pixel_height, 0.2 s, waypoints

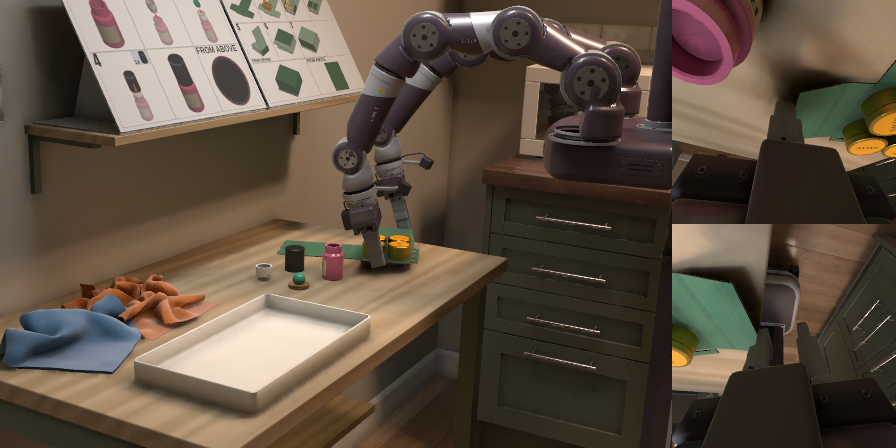R 176 532 2094, 28 96 -9, 13 6 99, 29. L 101 531 1796, 29 96 1, 12 -5 99, 0. Base. Camera 560, 1 25 97, 100 -3 0

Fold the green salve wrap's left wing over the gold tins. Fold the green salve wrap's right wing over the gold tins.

R403222034485495505501 L377255036516505501501 B500500500
